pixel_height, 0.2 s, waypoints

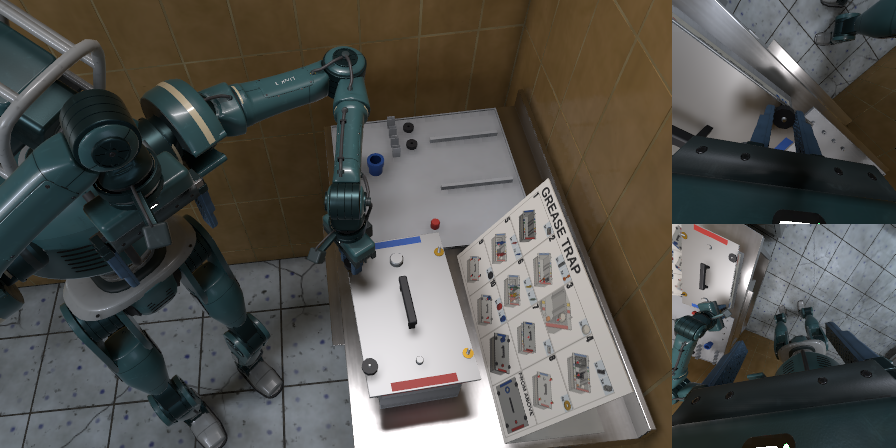R -251 582 372, 0 100 0, -72 0 -69, 110. L -40 983 573, 0 100 0, -56 0 83, 27. Base. Camera 1144, -6 83 56, 100 7 0

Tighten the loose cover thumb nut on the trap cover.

R169245562 L350261161500554500496 B500500500
